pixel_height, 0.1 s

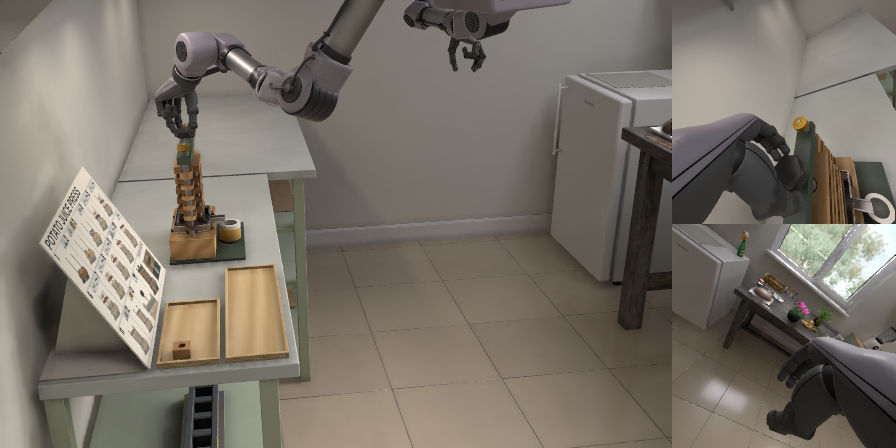R 376 427 2290, 0 100 0, 100 0 1, 39, tips 14 20 124, 23 74 125, 5 73 126, -11 40 66, -27 38 59. L -364 459 1747, 1 100 0, 67 0 -74, 50, tips 14 -14 124, 23 -79 125, 5 -78 125, -11 -40 63, -27 -37 57. Base. Camera 757, -1 37 93, 100 2 0

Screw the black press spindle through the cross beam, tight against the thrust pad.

R464066330500500500501t500500500i500500500m500500500r500500500l500500500 L183128298500442500499t500499500i500500500m500500500r500500502l500500501 B500500500
